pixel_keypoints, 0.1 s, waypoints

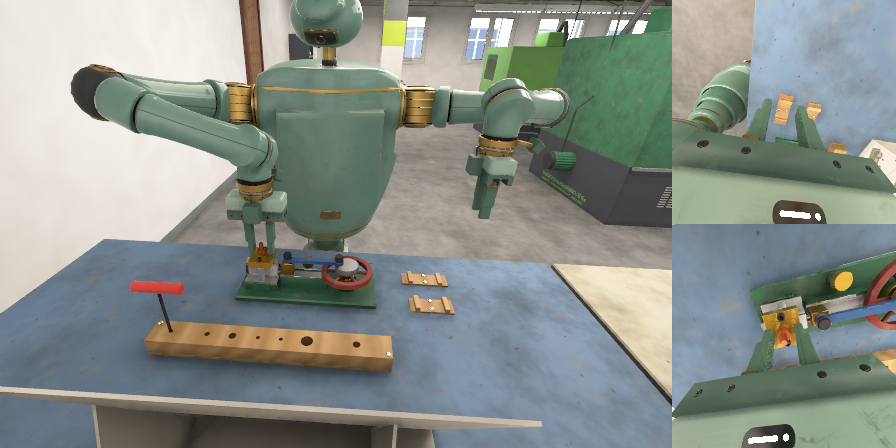R -158 49 695, -2 89 46, 100 5 -5, 29. L 309 -33 698, -2 89 46, -7 46 -88, 34. Base. Camera 473, 2 -89 -46

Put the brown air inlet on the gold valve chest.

R420454498413531500439534498 L657393500647484500639468500 B500500500
